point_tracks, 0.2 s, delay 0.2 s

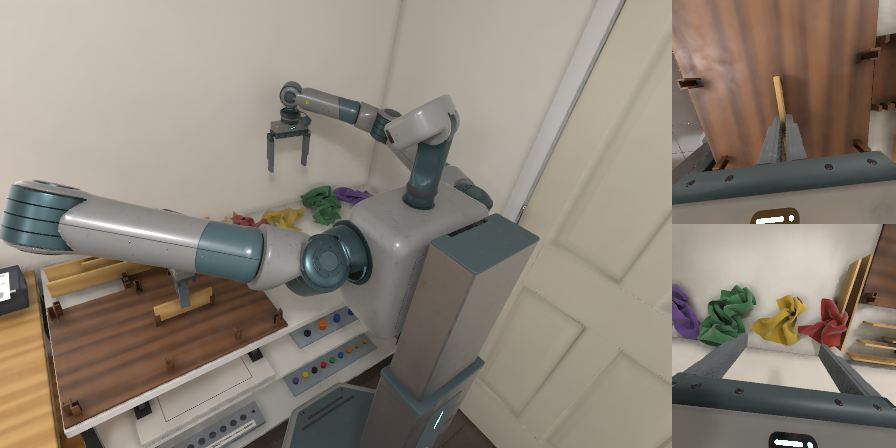R -179 -218 1364, -12 82 56, -80 25 -54, 128. L -426 216 1030, -12 82 56, -59 -51 62, 7. Base. Camera 855, 12 -82 -56
0: (288.4, 133.1, 1.297)
1: (303.7, 160.9, 1.404)
2: (268.9, 167.5, 1.324)
10: (177.9, 268.1, 0.963)
11: (181.4, 297.2, 1.038)
12: (184.6, 303.4, 1.022)
base: (0.000, 0.000, 0.000)

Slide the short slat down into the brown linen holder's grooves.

0: (288.4, 133.1, 1.297)
1: (303.7, 160.9, 1.404)
2: (268.9, 167.5, 1.323)
10: (178.3, 272.2, 0.970)
11: (182.1, 301.6, 1.044)
12: (184.5, 306.2, 1.031)
